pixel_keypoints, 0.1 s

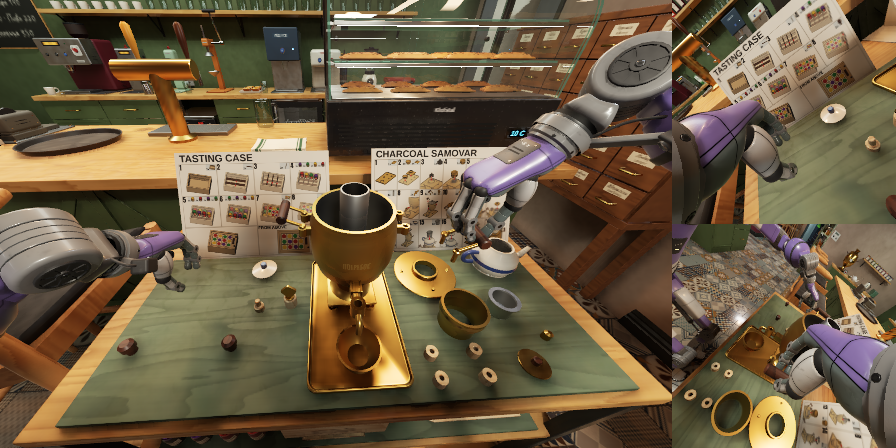R 223 10 352, 1 80 60, -100 4 -3, 12, tips 15 33 124, 23 60 125, 6 60 125, -10 43 56. L -301 101 448, 0 74 67, 5 67 -74, 37, tips 15 -21 124, 24 -73 125, 6 -72 125, -10 -40 66. Base. Head -8 37. Camera 479, 0 -80 -60

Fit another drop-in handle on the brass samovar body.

R643350539622467532611467534t503524490i498488495m500489494r500500500 L317510500342594495357556505t500500500i500499500r500500500
